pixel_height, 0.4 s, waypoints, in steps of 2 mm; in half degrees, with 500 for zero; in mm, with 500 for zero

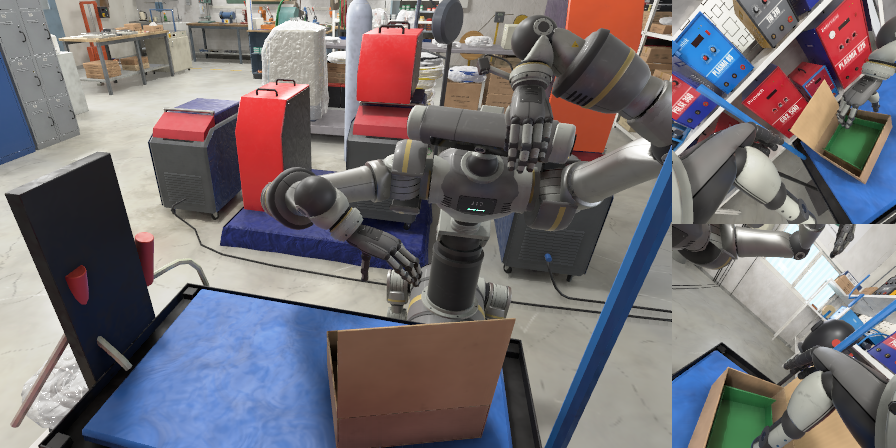R 102 454 612, 25 96 -8, 91 -26 -31, 81, tips 12 -10 103, 18 88 105, 4 90 105, -10 90 102, -23 86 87. L 304 244 678, 0 100 0, 24 0 97, 81, tips 13 10 103, 18 -89 104, 3 -89 105, -11 -90 102, -24 -88 86. Camera 1535, 0 49 87, 100 -1 0

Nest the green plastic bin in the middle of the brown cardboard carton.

R389274541500500500500t500500500i500500500m500499500r500500500l500502499 L510154645
